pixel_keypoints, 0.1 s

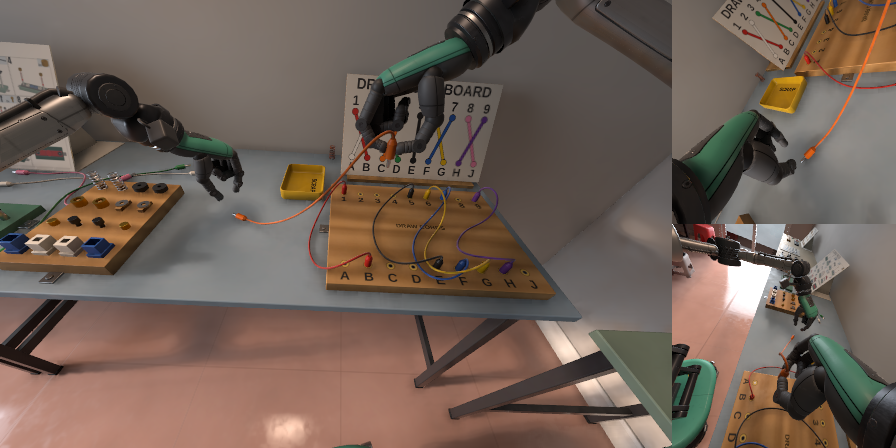R 71 -93 304, -13 89 44, -96 -22 16, 2, tips 18 34 106, 18 57 108, 7 45 63, -10 44 55, -22 42 50. L -231 -71 477, -5 72 69, -64 51 -58, 11, tips 15 -28 124, 15 -65 125, 6 -43 74, -10 -40 66, -22 -39 60. Base. Camera 1164, 6 -72 -69

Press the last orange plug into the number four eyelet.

R576235500557399501545395499t501509495i502490493m500500500r500500500l500500501 L378383528390466526400458520t500500500i500501500m500500500r500500500l500500500 B500500500
